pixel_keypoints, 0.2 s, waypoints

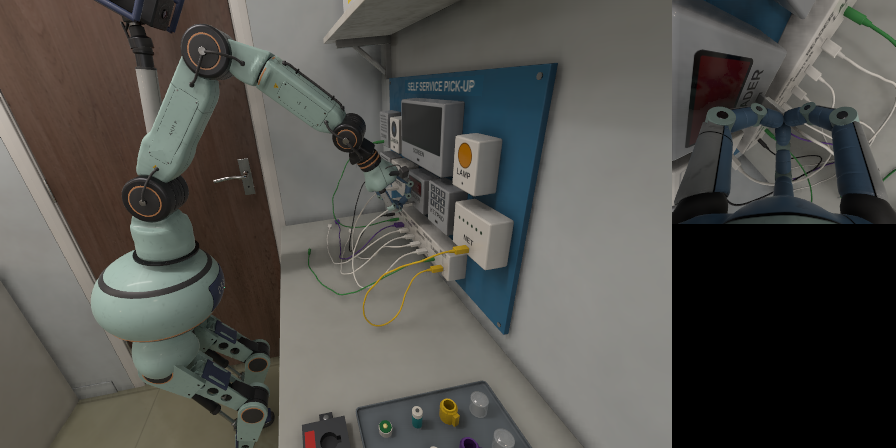R 181 -50 856, 59 68 44, -79 60 13, 3, tips 0 -10 131, 8 3 133, -8 4 133. Base. Camera 539, -9 -90 -42

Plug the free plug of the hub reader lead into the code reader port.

R542423500567469500562473499t500502499i494498497m505498497 B500500500
